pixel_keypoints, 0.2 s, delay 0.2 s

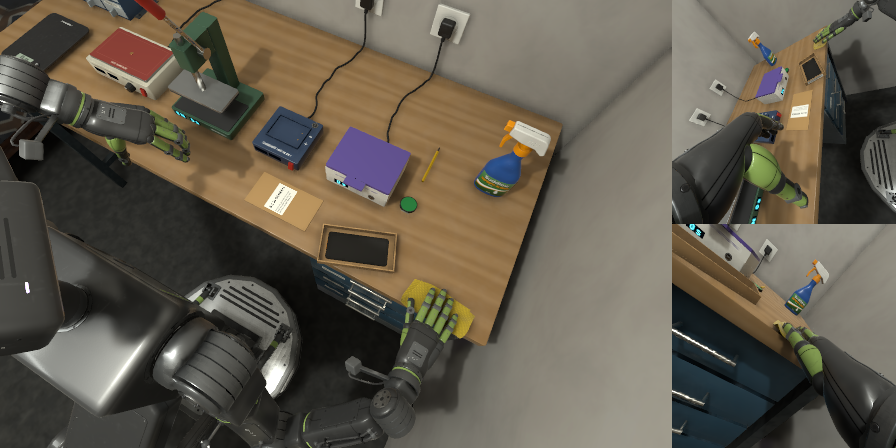R 188 241 784, 25 -2 97, 47 -87 -14, 30, tips 57 104 74, 27 143 97, 4 154 102, -18 145 97, -40 123 85. L -367 -134 674, 1 37 93, -99 11 -3, 96, tips 15 12 123, 21 -106 124, 4 -106 125, -13 -107 122, -28 -104 102. Camera 1545, 0 -38 -93

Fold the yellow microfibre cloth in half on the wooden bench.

R573688506569668505577646507t497501500i501500500m500500500r500499500l500500500 L283343500
